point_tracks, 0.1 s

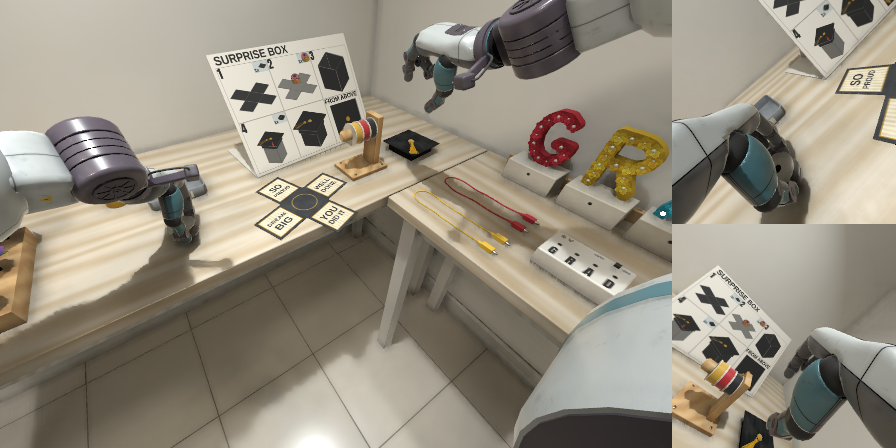R 175 -282 592, -5 23 97, -48 -86 18, 40, tips 21 17 153, 21 99 155, 9 54 93. L -316 3 595, 0 73 69, 32 65 -69, 37, tips 22 -28 153, 30 -85 154, 5 -87 154. Camera 434, 0 -73 -69
0: (443.3, 38.1, 0.475)
1: (426.7, 99.1, 0.586)
2: (411.5, 76.9, 0.597)
3: (0.021, 0.017, 0.153)
4: (0.021, 0.099, 0.155)
5: (0.009, 0.054, 0.093)
10: (159.7, 176.3, 0.513)
11: (183.4, 233.6, 0.575)
12: (184.5, 215.8, 0.615)
13: (0.022, -0.028, 0.153)
14: (0.030, -0.085, 0.154)
15: (0.005, -0.087, 0.154)

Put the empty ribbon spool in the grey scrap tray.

0: (443.3, 38.1, 0.475)
1: (426.8, 99.1, 0.586)
2: (411.5, 76.8, 0.597)
5: (0.009, 0.055, 0.092)
10: (157.8, 172.7, 0.509)
11: (181.9, 228.3, 0.577)
12: (183.0, 215.3, 0.605)
13: (0.023, -0.041, 0.150)
14: (0.029, -0.078, 0.152)
15: (0.006, -0.079, 0.153)
